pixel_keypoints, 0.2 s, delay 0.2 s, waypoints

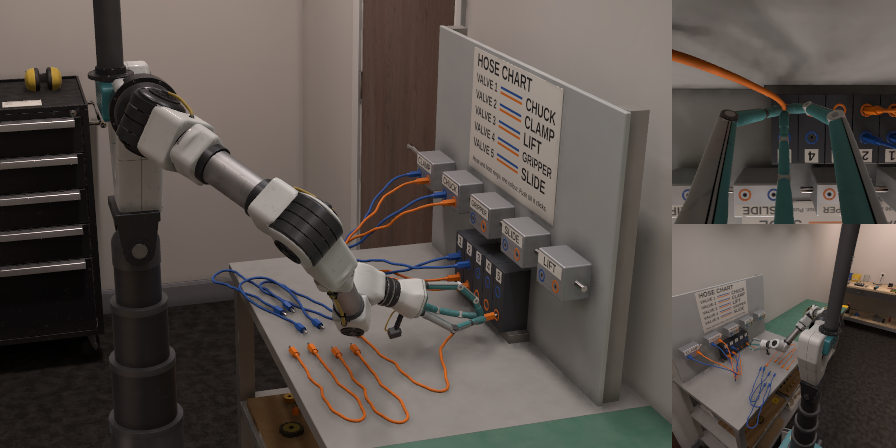R 298 188 2303, 89 24 38, -8 -74 66, 2, tips 0 -9 200, 11 5 201, 1 0 196. Base. Camera 1025, 1 -94 -34

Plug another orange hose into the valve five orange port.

R601611500651637499648621501t500514495i482498493m487508505 B500500500
